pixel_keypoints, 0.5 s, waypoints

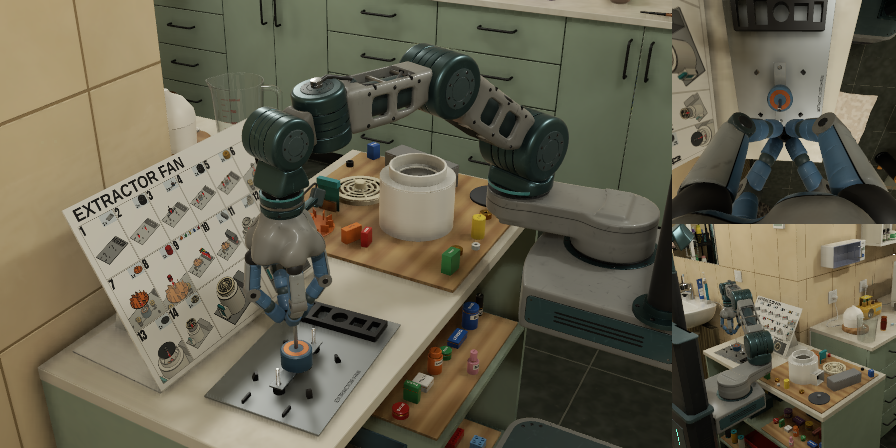R -66 121 1173, 3 88 48, 31 45 -84, 12, tips 0 -15 157, 16 0 157, 0 16 157, -15 0 157. Base. Camera 797, -1 -88 -47

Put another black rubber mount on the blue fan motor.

R436554493439657489442669497t500508496i486500493m500486493r516500491
